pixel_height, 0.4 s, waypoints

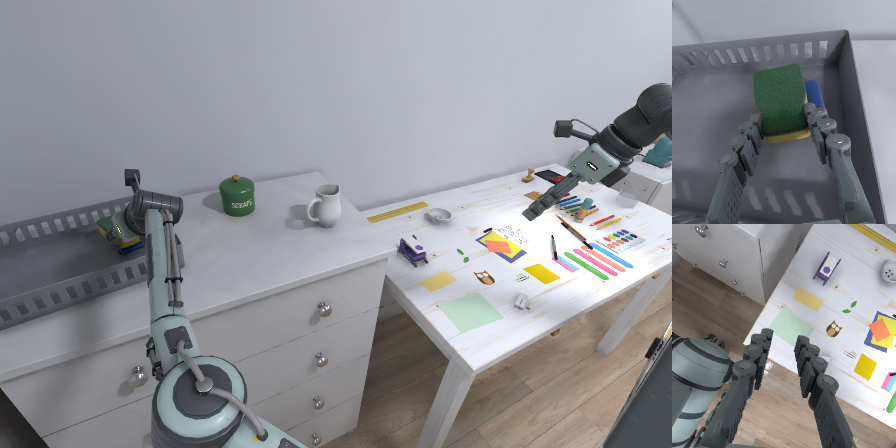R 423 355 611, -30 91 28, 68 0 73, 28. L -412 475 625, -59 61 53, 66 -1 75, 47. Camera 542, 4 57 82, 100 -6 0

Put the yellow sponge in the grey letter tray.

R536207186 L128233058500500500499
